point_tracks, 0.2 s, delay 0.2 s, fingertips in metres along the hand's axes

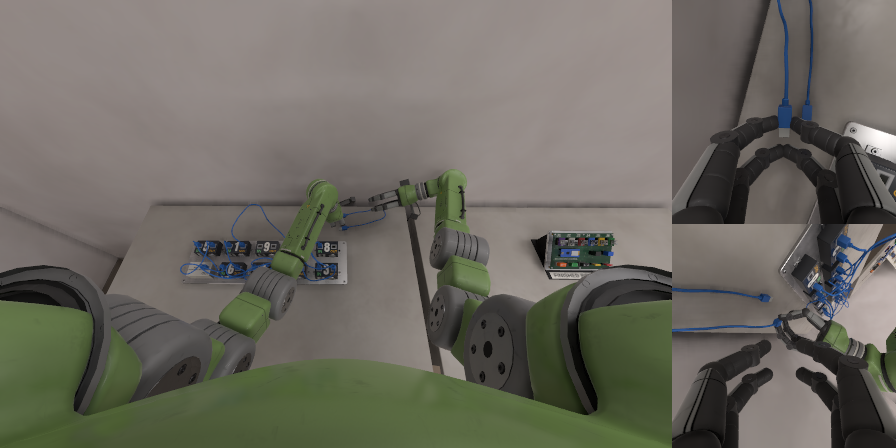R 145 -76 828, -88 21 44, -39 21 -89, 27, tips 19 -21 147, 18 21 147, -18 22 147, -18 -22 147. L 4 -27 901, 18 24 95, 27 92 -28, 8, tips 18 12 145, 18 -12 146, -18 -5 145, -18 4 145. Base. Head 0 60. Camera 838, 0 -49 -87
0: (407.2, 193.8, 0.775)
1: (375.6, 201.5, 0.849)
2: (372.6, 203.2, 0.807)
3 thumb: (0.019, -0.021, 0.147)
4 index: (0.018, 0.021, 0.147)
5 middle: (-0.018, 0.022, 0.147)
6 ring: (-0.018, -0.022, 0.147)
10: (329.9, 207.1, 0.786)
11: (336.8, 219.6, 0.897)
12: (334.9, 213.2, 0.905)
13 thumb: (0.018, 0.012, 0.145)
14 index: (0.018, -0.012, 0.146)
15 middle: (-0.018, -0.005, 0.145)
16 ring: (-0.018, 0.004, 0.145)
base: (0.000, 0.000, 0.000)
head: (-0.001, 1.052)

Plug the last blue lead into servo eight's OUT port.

0: (393.8, 201.6, 0.793)
1: (363.1, 204.9, 0.863)
2: (359.4, 205.0, 0.820)
3 thumb: (0.019, -0.022, 0.147)
5 middle: (-0.018, 0.021, 0.147)
6 ring: (-0.018, -0.021, 0.147)
10: (326.1, 219.4, 0.760)
11: (338.8, 223.2, 0.871)
12: (337.2, 218.4, 0.874)
13 thumb: (0.018, -0.017, 0.128)
14 index: (0.018, 0.029, 0.117)
15 middle: (-0.018, 0.033, 0.116)
16 ring: (-0.018, -0.034, 0.115)
head: (-0.003, 1.053)
